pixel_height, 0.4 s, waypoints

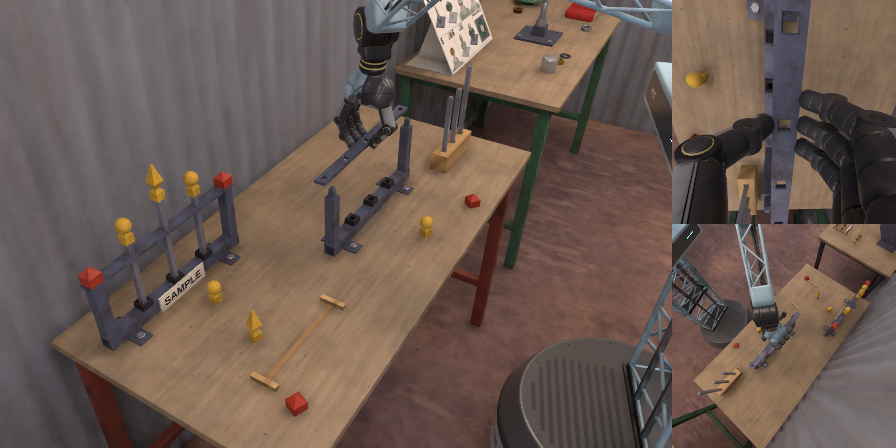R 74 740 1292, -5 100 2, -85 -5 52, 22, tips 0 -22 174, 30 23 177, 0 23 177, -30 23 177. Base. Camera 964, 0 61 79, 100 0 0

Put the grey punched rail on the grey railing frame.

R366136223500500500485t500520492i500489497m500487495r500489496 B499500500
